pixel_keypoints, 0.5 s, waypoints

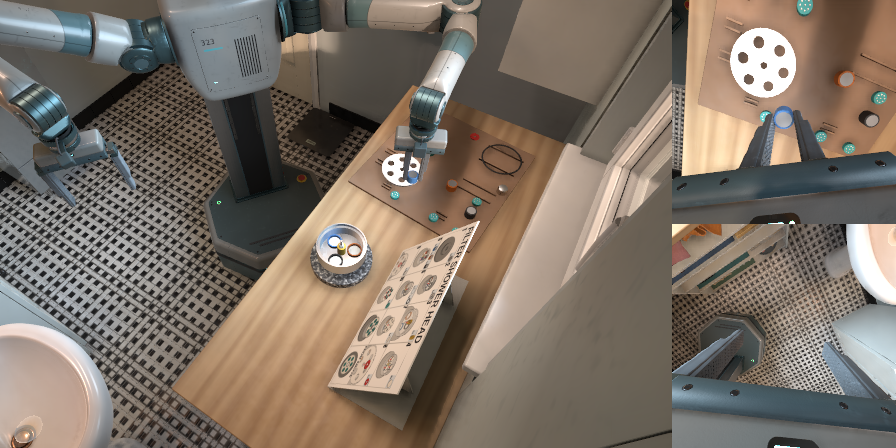R -557 -77 1057, 1 54 84, -94 30 -18, 128. L 219 -139 1267, 1 54 84, 99 11 -8, 30. Base. Camera 1088, -1 -55 -84

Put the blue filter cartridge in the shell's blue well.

R241400500298437500234464500 L526433420531472432518478422 B500500500
